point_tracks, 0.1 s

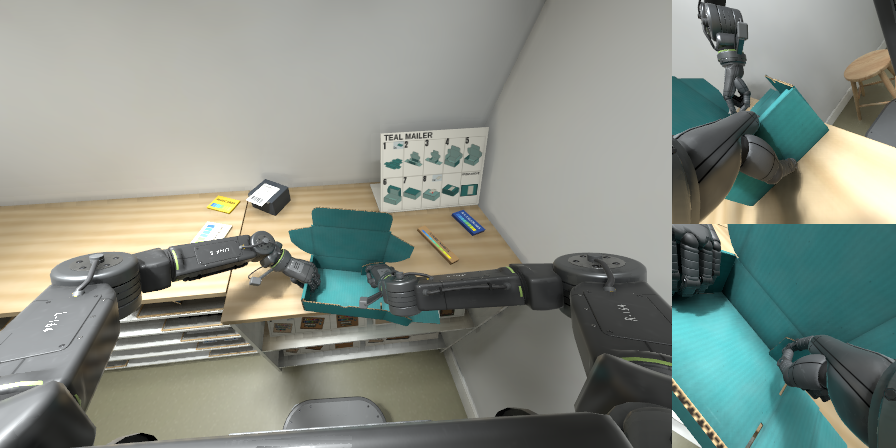R 113 180 654, -1 63 78, -11 -77 62, 0, tips 28 65 79, 24 90 103, 4 33 54, -9 32 49, -18 31 46. L -82 194 678, 19 69 70, -95 -4 30, 5, tips 13 -31 103, 17 -49 105, 4 -48 104, -11 -47 102, -23 -49 92. Base. Head -3 48. Camera 1510, 0 -67 -74
0: (380.4, 264.8, 0.561)
1: (374.4, 287.9, 0.648)
2: (372.9, 281.4, 0.661)
3: (0.028, 0.065, 0.079)
4: (0.024, 0.090, 0.103)
5: (0.004, 0.033, 0.054)
6: (-0.009, 0.032, 0.049)
7: (-0.018, 0.031, 0.046)
10: (295.5, 265.1, 0.594)
11: (304.3, 286.6, 0.681)
12: (311.8, 287.7, 0.674)
13: (0.013, -0.031, 0.103)
14: (0.017, -0.049, 0.105)
15: (0.004, -0.048, 0.104)
16: (-0.011, -0.047, 0.102)
17: (-0.023, -0.049, 0.092)
base: (0.000, 0.000, 0.000)
head: (-0.052, 0.837)

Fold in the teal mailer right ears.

0: (380.3, 264.7, 0.562)
1: (374.3, 287.8, 0.649)
2: (372.8, 281.3, 0.662)
3: (0.028, 0.066, 0.079)
4: (0.024, 0.092, 0.102)
10: (295.8, 266.5, 0.599)
11: (305.0, 287.9, 0.686)
12: (311.0, 288.8, 0.680)
13: (0.015, -0.046, 0.097)
14: (0.017, -0.043, 0.102)
15: (0.004, -0.044, 0.103)
16: (-0.010, -0.044, 0.101)
head: (-0.055, 0.837)
